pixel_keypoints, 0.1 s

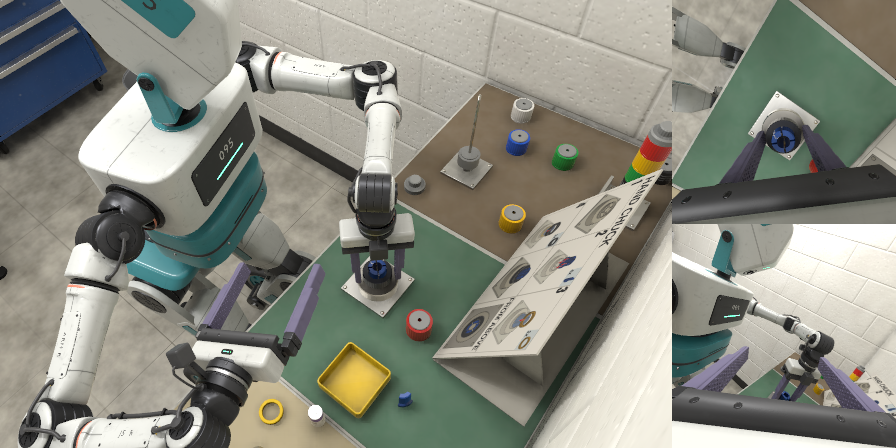R -89 76 806, 31 -73 61, 88 -2 -48, 128. L 84 99 1054, 8 58 81, 100 -9 -3, 68. Camera 970, -8 -58 -81

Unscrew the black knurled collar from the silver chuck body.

R409673500404571500483574500 L539523500561583489521562511
